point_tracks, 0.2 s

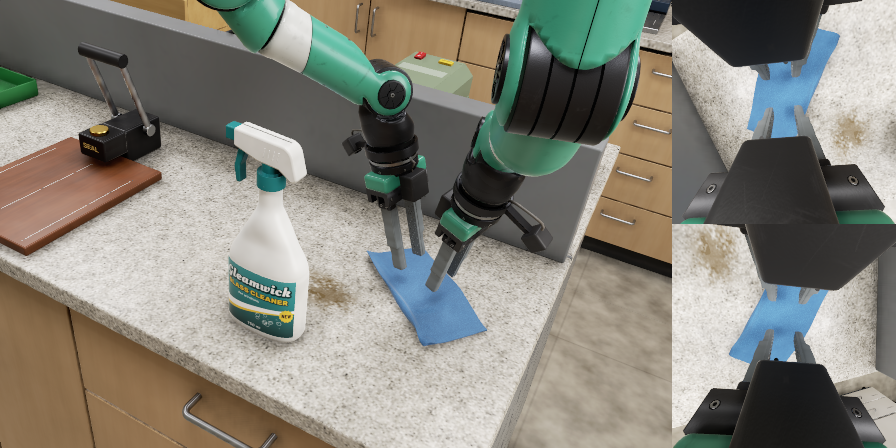R 146 69 877, -16 64 75, 70 -45 54, 29. L 103 41 911, 19 86 47, -71 45 -54, 30. Base. Camera 575, 8 -83 -55
0: (470.2, 215.9, 0.788)
1: (430.8, 282.7, 0.864)
2: (453.2, 264.6, 0.891)
10: (395.5, 176.3, 0.854)
11: (396.1, 260.8, 0.898)
12: (418.9, 244.0, 0.925)
base: (0.000, 0.000, 0.000)

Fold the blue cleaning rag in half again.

0: (470.4, 215.7, 0.788)
1: (430.9, 282.4, 0.864)
2: (453.3, 264.4, 0.891)
10: (395.7, 176.3, 0.854)
11: (396.2, 260.7, 0.898)
12: (419.1, 243.8, 0.925)
base: (0.002, -0.024, 0.121)
